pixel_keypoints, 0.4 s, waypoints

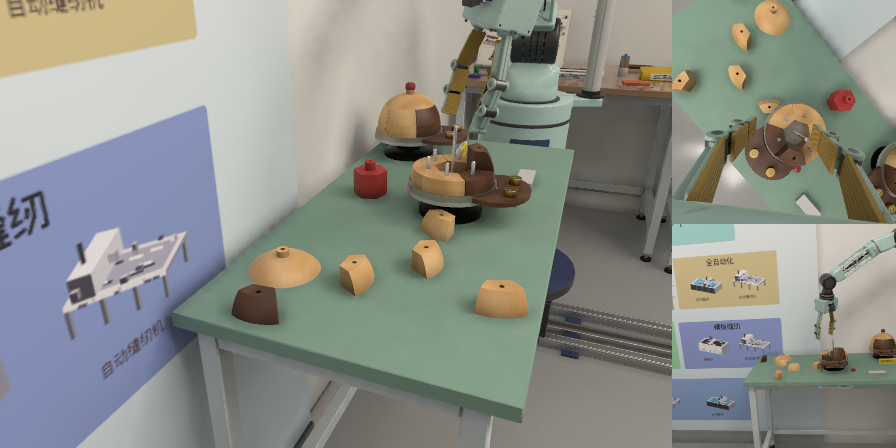R 253 -218 1086, -22 87 44, -31 -49 82, 100. Base. Camera 512, -2 -90 -43

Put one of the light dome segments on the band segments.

R589349492614450501576422498 B500500500
